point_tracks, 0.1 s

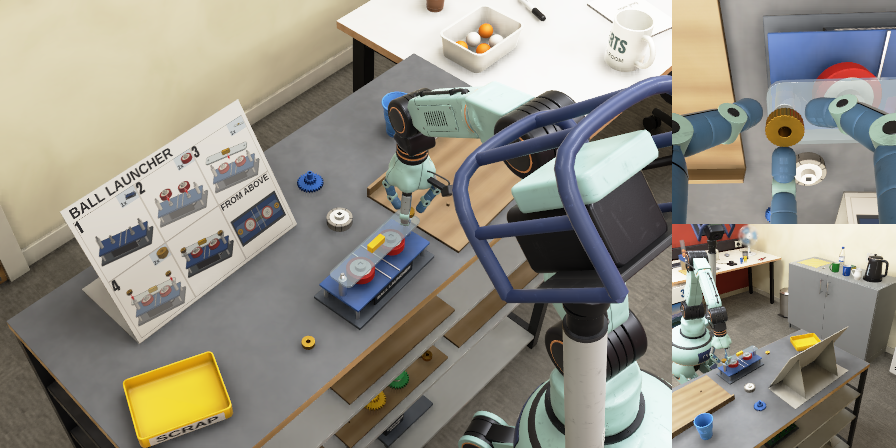R 144 -28 1694, 2 67 74, -95 23 -19, 34, tips 0 -25 146, 21 12 146, -22 13 146. Base. Camera 1367, -2 -67 -75
0: (410.3, 165.4, 1.605)
1: (420.0, 205.7, 1.699)
2: (394.6, 212.0, 1.689)
3: (0.000, -0.025, 0.146)
4: (0.021, 0.012, 0.146)
5: (-0.022, 0.013, 0.146)
base: (0.000, 0.000, 0.000)

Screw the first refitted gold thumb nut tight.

0: (410.2, 165.4, 1.605)
1: (415.9, 201.5, 1.707)
2: (398.6, 216.4, 1.681)
3: (0.000, -0.024, 0.146)
4: (0.021, 0.013, 0.146)
